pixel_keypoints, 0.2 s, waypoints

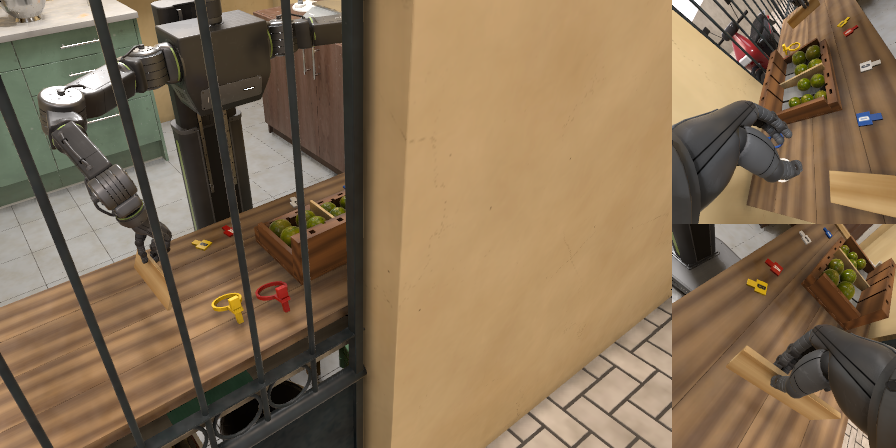R -405 74 1185, -25 89 39, 77 -6 63, 3, tips 12 30 104, 20 45 106, 6 46 105, -8 36 47, -18 35 43. L 177 -255 1486, 3 82 57, 41 -53 74, 31, tips 13 -18 104, 20 -61 106, 5 -61 105, -8 -34 55, -18 -33 50. Base. Camera 841, -3 -82 -57

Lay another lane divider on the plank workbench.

R307501501297575503306573499t503515495i499491496m499494497r500500500l500500501 L565297500566353502559366498t500501500i501500499m500500500r500500499l500500500 B501501500
